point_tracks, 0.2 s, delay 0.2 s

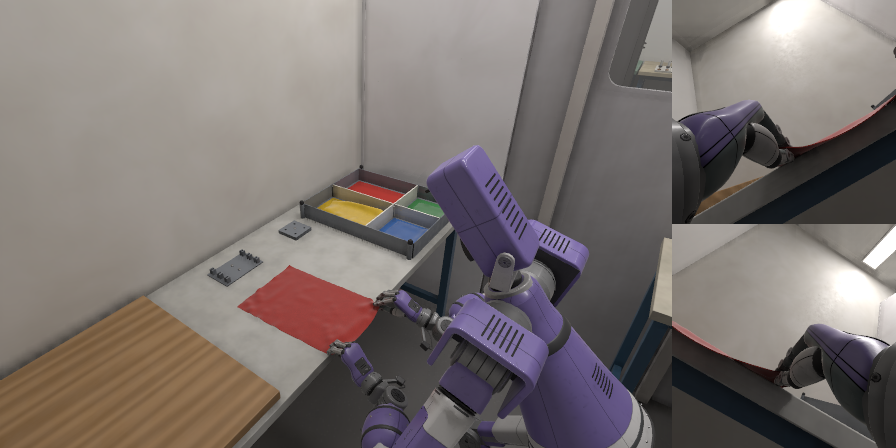R 139 265 1366, -80 10 59, -35 -88 -33, 0, tips 15 40 126, 21 52 126, 3 49 125, -13 47 122. L 2 363 1214, -63 -2 78, 28 93 25, 0, tips 16 -39 125, 21 -49 125, 4 -50 126, -12 -47 122. Base. Camera 1760, -2 -85 -52
0: (410.5, 304.2, 1.295)
1: (378.2, 306.0, 1.369)
2: (376.3, 301.0, 1.362)
3: (0.015, 0.040, 0.126)
4: (0.021, 0.052, 0.126)
5: (0.003, 0.049, 0.125)
6: (-0.013, 0.047, 0.122)
10: (363.8, 358.4, 1.121)
11: (336.6, 350.2, 1.216)
12: (334.7, 344.3, 1.211)
13: (0.016, -0.039, 0.125)
14: (0.021, -0.049, 0.125)
15: (0.004, -0.050, 0.126)
16: (-0.012, -0.047, 0.122)
base: (0.000, 0.000, 0.000)

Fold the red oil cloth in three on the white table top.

0: (402.7, 291.0, 1.291)
1: (372.7, 297.1, 1.368)
2: (370.2, 292.1, 1.363)
3: (0.017, 0.066, 0.115)
4: (0.020, 0.038, 0.120)
5: (0.004, 0.044, 0.123)
10: (355.2, 343.5, 1.116)
11: (330.1, 340.8, 1.213)
12: (327.7, 334.8, 1.209)
13: (0.017, -0.062, 0.116)
14: (0.020, -0.036, 0.120)
15: (0.005, -0.043, 0.123)
